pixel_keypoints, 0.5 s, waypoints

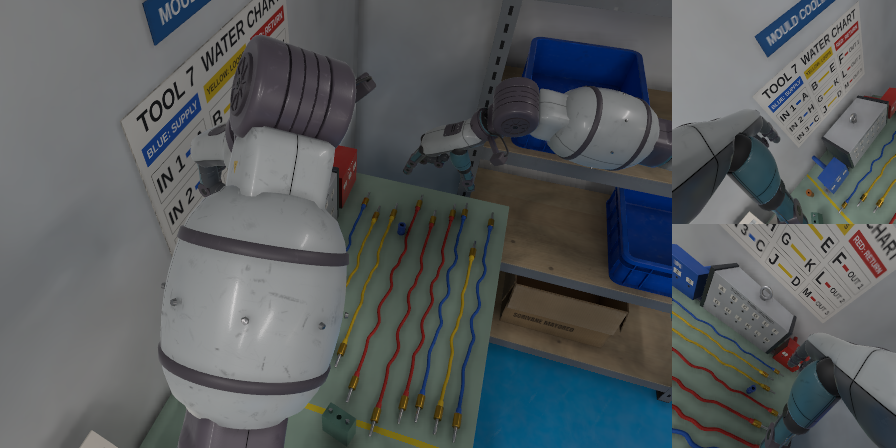R 229 -106 1114, 7 56 83, -92 -29 27, 85, tips 21 -14 152, 22 129 153, 8 54 93. L -112 -15 625, 1 68 73, 78 45 -43, 85, tips 21 14 152, 22 -129 153, 8 -55 93. Base. Camera 961, 0 -68 -73

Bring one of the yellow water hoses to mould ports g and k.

R586389489604448495561434490t500500500i500500500m500499501 L395366500440509502383456499t500500500i500500500m500500500 B500500500
